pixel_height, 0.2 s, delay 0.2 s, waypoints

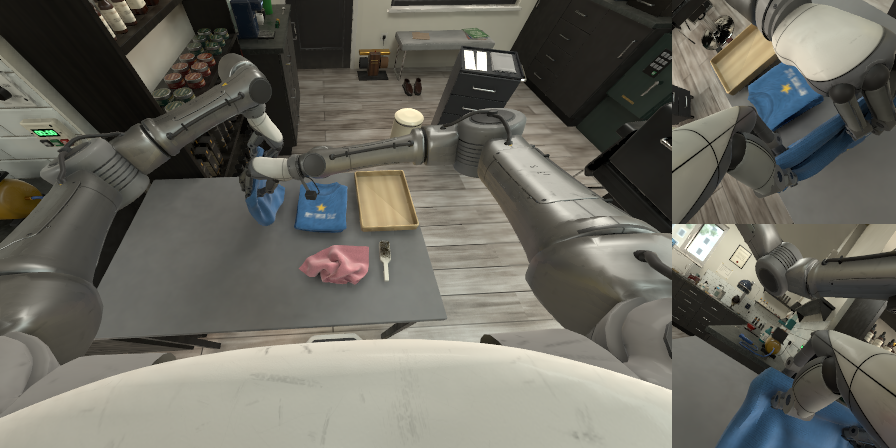R -241 487 415, -61 79 -3, -79 -61 0, 4, tips 16 35 135, 26 53 135, 9 56 138, -11 53 132. L -237 483 544, -53 85 -3, -85 -53 0, 4, tips 16 -33 135, 25 -52 135, 9 -53 136, -11 -52 132. Base. Camera 680, 0 84 54, 100 0 0

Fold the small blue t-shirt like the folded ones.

R246184224500500493497t506542480i493478489m496484491r500499500 L257152226500500493496t506457481i494521489m496512493r500501499 B500500500
